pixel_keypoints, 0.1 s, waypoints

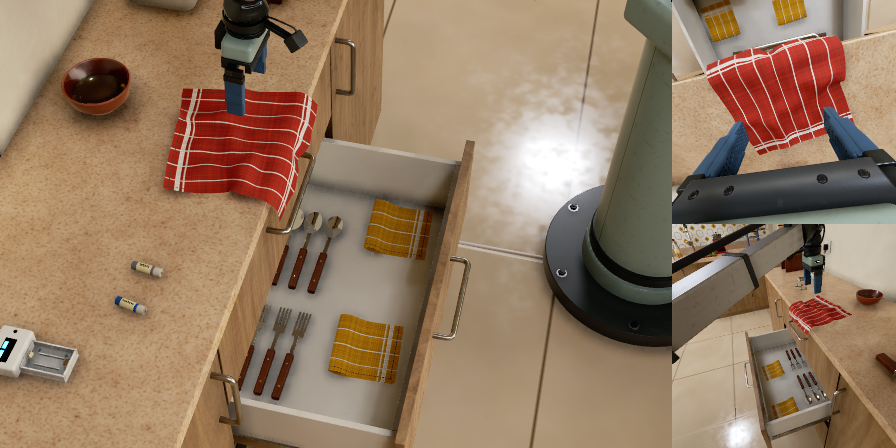R -144 -222 1718, -5 64 77, -27 73 -62, 94. Camera 1770, -1 -62 -78

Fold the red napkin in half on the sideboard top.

R398209497414259497394330498
